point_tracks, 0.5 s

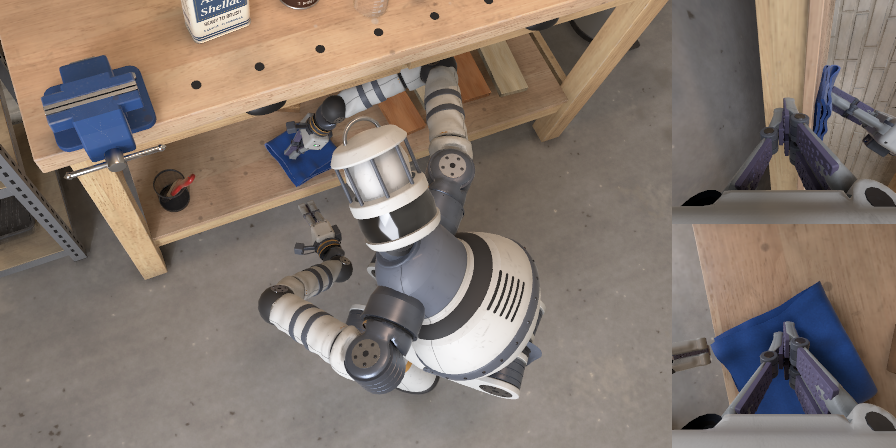R -116 -196 1826, -49 39 78, -17 -92 36, 0. L -79 -44 1833, -38 -69 61, -5 -65 -76, 0. Camera 1664, 8 -37 -93
0: (313.3, 130.5, 1.733)
1: (293.5, 155.4, 1.822)
2: (292.4, 149.1, 1.829)
10: (322.5, 237.7, 1.760)
11: (306.2, 204.8, 1.826)
12: (306.8, 209.6, 1.841)

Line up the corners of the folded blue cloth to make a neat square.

0: (311.5, 126.5, 1.737)
1: (291.8, 151.5, 1.827)
2: (290.7, 145.1, 1.834)
